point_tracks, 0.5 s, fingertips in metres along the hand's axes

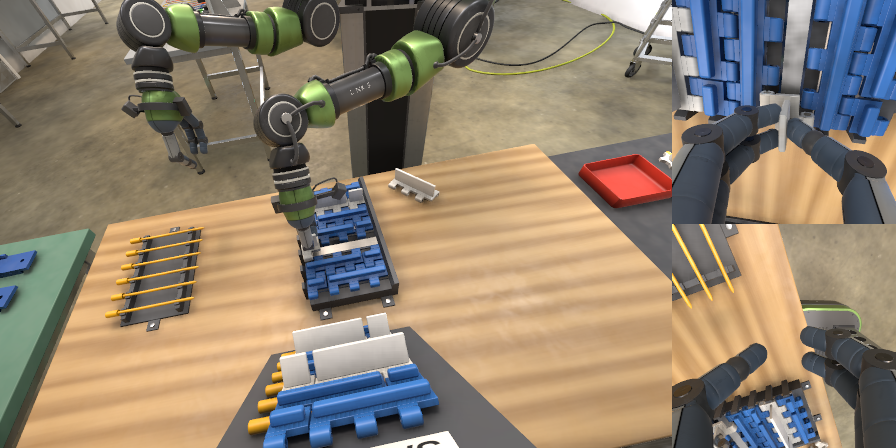R -305 -149 663, 10 56 82, 5 -83 56, 27, tips 0 -22 145, 12 21 146, -12 21 146. L -55 27 617, 8 56 82, 18 80 -57, 1, tips 0 9 145, 12 -10 146, -12 -8 147. Base. Camera 576, -10 -63 -77
0: (162.1, 105.3, 0.565)
1: (190.0, 161.8, 0.650)
2: (196.8, 146.6, 0.677)
3 thumb: (0.000, -0.022, 0.145)
4 index: (0.012, 0.021, 0.146)
5 middle: (-0.012, 0.021, 0.146)
10: (296.2, 198.5, 0.518)
11: (308.1, 240.6, 0.611)
12: (306.8, 232.0, 0.623)
13 thumb: (0.000, 0.009, 0.145)
14 index: (0.012, -0.010, 0.146)
15 middle: (-0.012, -0.008, 0.147)
base: (0.000, 0.000, 0.000)

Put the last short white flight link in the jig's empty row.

0: (162.2, 105.3, 0.565)
1: (190.0, 161.8, 0.650)
2: (196.7, 146.7, 0.676)
10: (298.9, 203.1, 0.522)
11: (309.7, 243.1, 0.616)
12: (309.1, 234.7, 0.627)
13 thumb: (0.000, -0.004, 0.139)
14 index: (0.012, 0.000, 0.143)
15 middle: (-0.012, 0.002, 0.142)
